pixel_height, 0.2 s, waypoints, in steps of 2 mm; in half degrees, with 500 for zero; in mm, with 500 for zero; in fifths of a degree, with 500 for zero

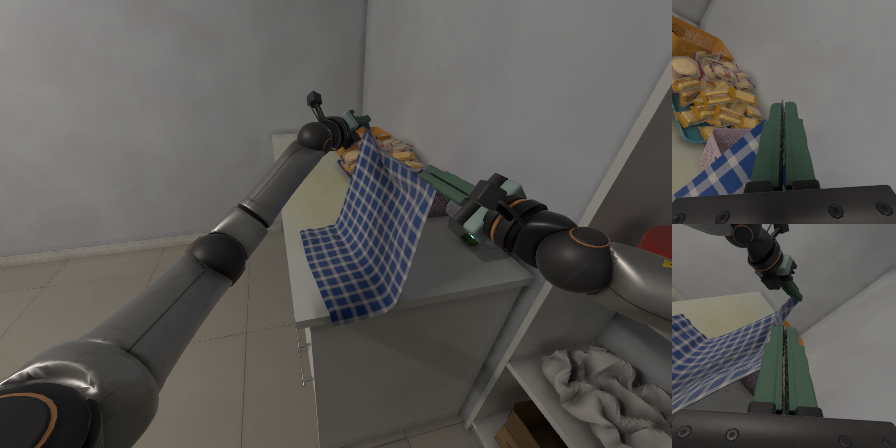R 157 182 430, -40 -2 92, 65 -71 26, 2. L 73 165 738, 50 3 87, 62 -71 -33, 2. Head 32 33. Camera 1237, 0 54 84, 100 0 0

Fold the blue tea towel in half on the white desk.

R438185517500500500503 L366131522500498500503 E499500
